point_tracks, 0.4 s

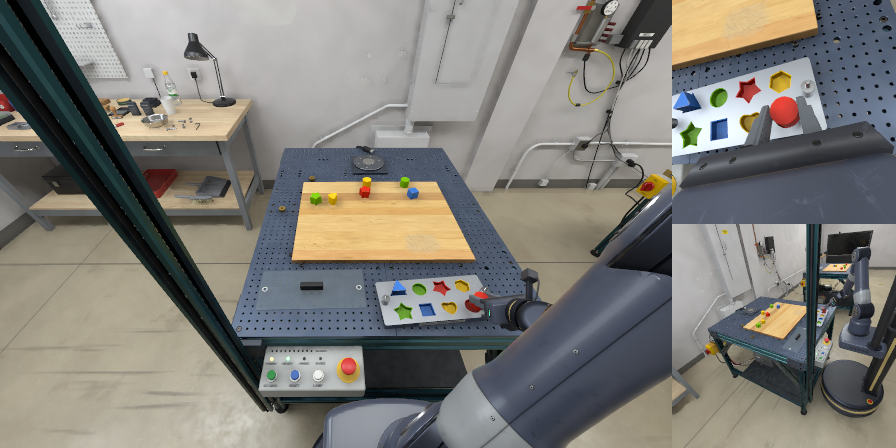R 392 200 696, -10 3 99, 99 -9 10, 37. Base. Head 0 43. Camera 691, 0 -73 -68
0: (516.5, 310.9, 0.577)
1: (470.9, 298.6, 0.693)
2: (490.8, 296.1, 0.699)
base: (0.000, 0.000, 0.000)
head: (0.001, 0.750)

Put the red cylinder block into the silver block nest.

0: (515.3, 310.4, 0.578)
1: (476.5, 297.4, 0.696)
2: (483.4, 296.6, 0.699)
base: (0.000, 0.000, -0.001)
